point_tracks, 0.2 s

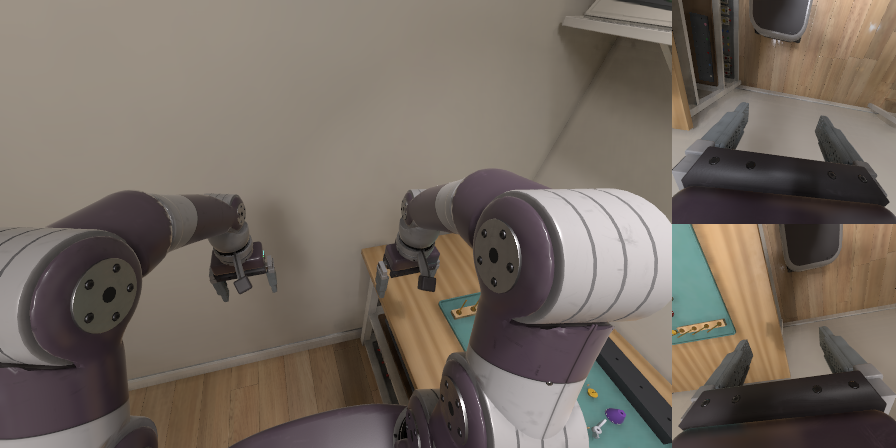R 149 137 614, 0 73 68, -97 16 -17, 94. L -192 145 612, 0 73 68, -97 16 -17, 94. Base. Head -13 43. Camera 1598, 1 -73 -68
0: (411.8, 248.5, 0.532)
1: (425.0, 279.5, 0.623)
2: (377.4, 289.3, 0.604)
10: (235.7, 252.6, 0.530)
11: (222.3, 293.1, 0.602)
12: (274.8, 283.2, 0.621)
base: (0.000, 0.000, 0.000)
head: (-0.229, 0.751)

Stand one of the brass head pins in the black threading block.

0: (416.2, 248.4, 0.535)
1: (428.2, 279.5, 0.626)
2: (381.0, 289.0, 0.607)
10: (240.7, 251.6, 0.531)
11: (226.2, 292.1, 0.603)
12: (278.6, 282.5, 0.622)
base: (0.000, -0.040, 0.000)
